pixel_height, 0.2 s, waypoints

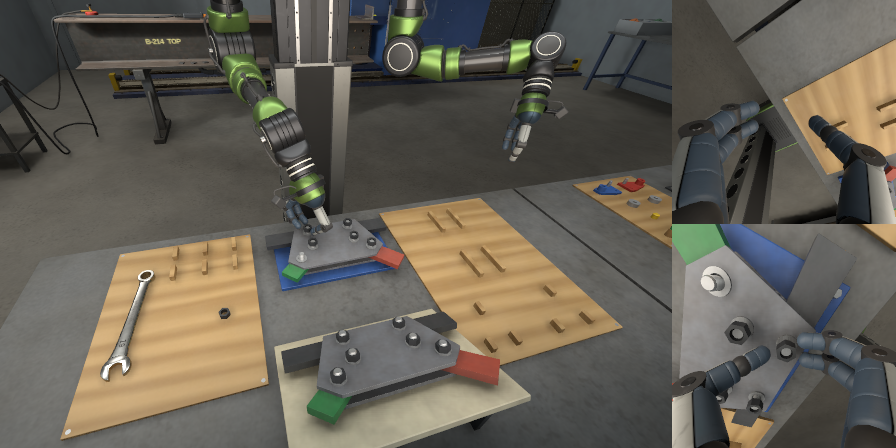R -49 492 574, 0 100 0, -73 0 69, 27, tips 0 -22 130, 12 21 131, -12 22 131. L 492 373 791, 0 100 1, -31 0 -95, 55, tips 0 37 146, 12 -35 146, -12 -36 146. Base. Camera 537, 2 63 77, 100 -4 0

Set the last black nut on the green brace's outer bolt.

R307229047500500500502t500499500i500501500m500500500 L511150164500500500501i500500500m500500500 B500500500
